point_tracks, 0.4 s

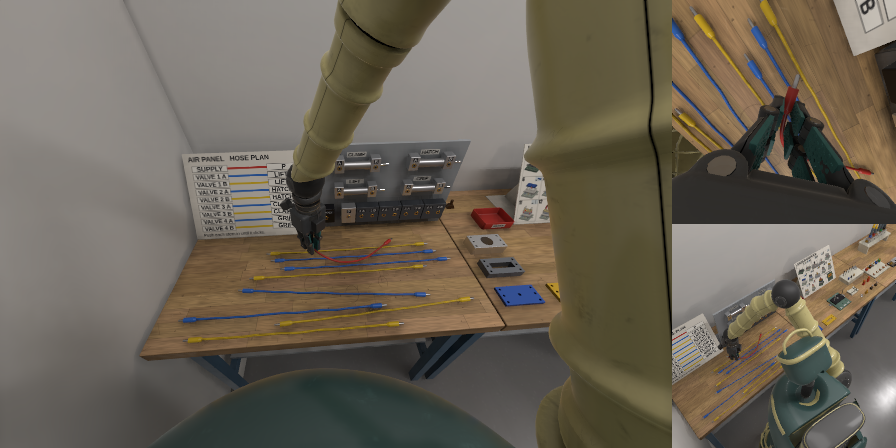R -77 60 673, -4 71 71, 70 -49 52, 12. Head 6 43. Camera 609, 0 -73 -68
0: (307.3, 213.7, 0.588)
1: (305.3, 245.9, 0.665)
2: (313.3, 240.3, 0.681)
head: (0.098, 0.751)

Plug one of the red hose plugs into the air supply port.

0: (314.8, 213.0, 0.595)
1: (313.2, 243.3, 0.676)
2: (319.1, 240.7, 0.684)
head: (0.096, 0.749)
